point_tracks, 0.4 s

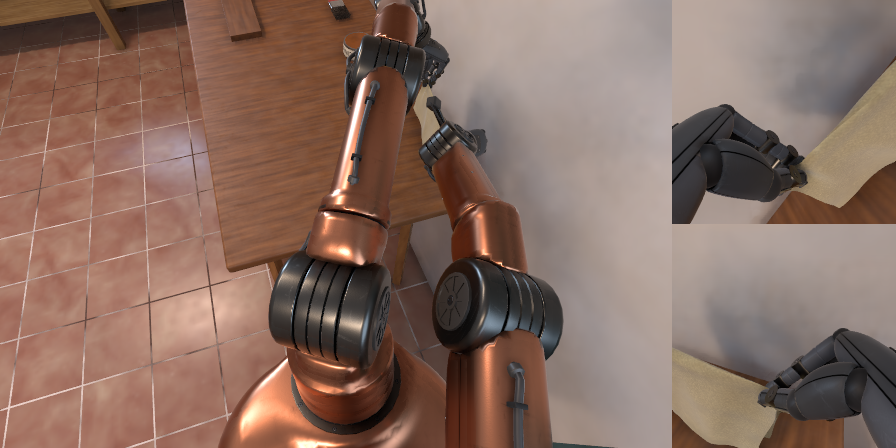R 261 -180 761, -12 -16 98, 98 -16 9, 0, tips 14 34 105, 14 44 106, 5 38 53, -8 36 47. L 227 -345 854, 0 49 87, -98 16 -9, 0, tips 11 -33 105, 18 -42 105, 3 -42 106, -11 -38 103. Camera 1475, 0 -50 -87
0: (484.5, 135.6, 0.643)
1: (450.5, 140.9, 0.760)
2: (459.2, 139.7, 0.761)
3: (0.014, 0.034, 0.105)
4: (0.014, 0.044, 0.106)
5: (0.005, 0.038, 0.053)
6: (-0.008, 0.036, 0.047)
10: (440.7, 34.8, 0.749)
11: (423.9, 82.3, 0.853)
12: (431.7, 81.3, 0.855)
13: (0.011, -0.033, 0.105)
14: (0.018, -0.042, 0.105)
15: (0.003, -0.042, 0.106)
16: (-0.011, -0.038, 0.103)

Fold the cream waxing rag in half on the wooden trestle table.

0: (483.9, 135.7, 0.644)
1: (450.0, 141.0, 0.760)
2: (458.7, 139.7, 0.762)
3: (0.015, 0.055, 0.096)
4: (0.018, 0.024, 0.097)
5: (0.005, 0.038, 0.052)
10: (440.7, 34.8, 0.749)
11: (423.8, 82.3, 0.853)
12: (431.7, 81.3, 0.855)
13: (0.018, -0.070, 0.082)
14: (0.015, -0.020, 0.093)
15: (0.004, -0.030, 0.098)
